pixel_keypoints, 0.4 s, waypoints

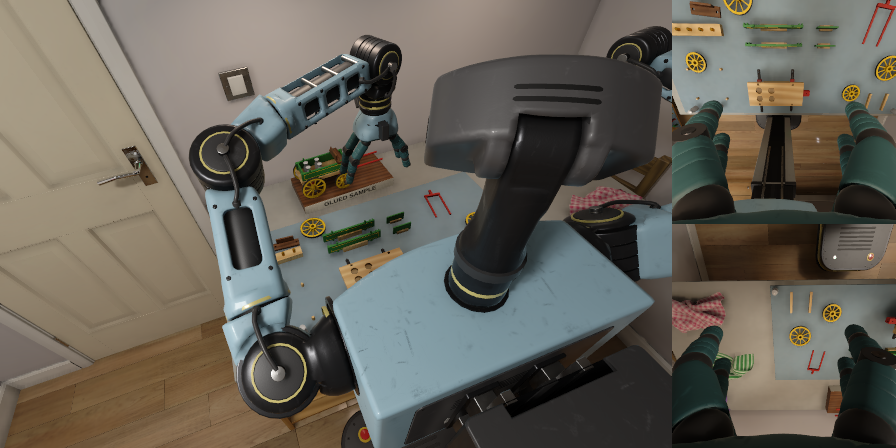R 529 -142 729, 8 67 74, -94 30 -16, 112, tips 19 -66 131, 19 66 131, -19 66 131, -19 -66 131. L 84 -128 727, 8 67 74, 94 -30 16, 112, tips 19 66 131, 19 -66 131, -19 -66 131, -19 66 131. Base. Camera 1629, -8 -67 -74

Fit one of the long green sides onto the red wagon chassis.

R768325508764389507716413507 L539335507566398506510422506 B500500500
